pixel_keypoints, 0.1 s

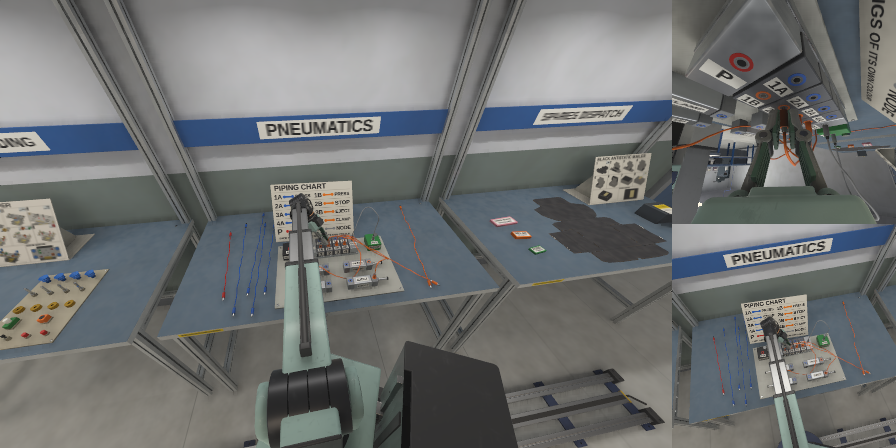R -48 83 1093, 52 78 34, 43 -59 69, 10. Base. Camera 852, 0 -76 -65

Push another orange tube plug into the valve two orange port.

R476498507489528512490525502
